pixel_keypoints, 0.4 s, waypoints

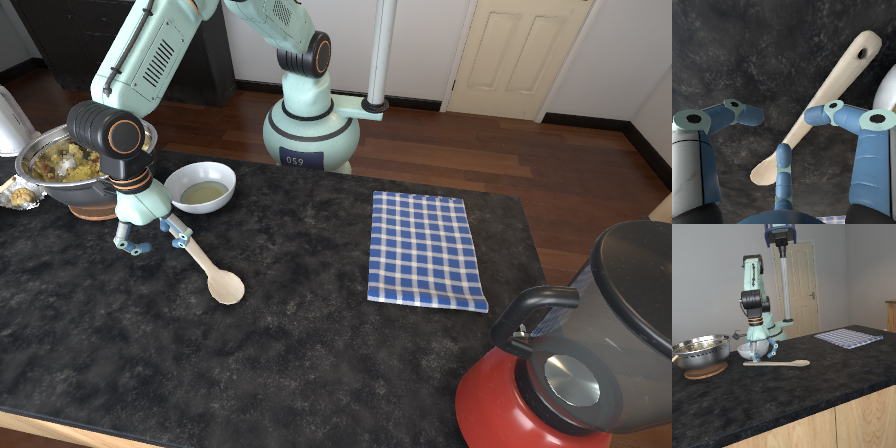R -348 35 677, -3 69 72, 74 -47 49, 48, tips 0 -32 133, 28 16 133, -28 16 133. Camera 570, 3 -69 -72

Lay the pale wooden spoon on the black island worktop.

R340463531343539529371516525t500500500i499500500m501500500
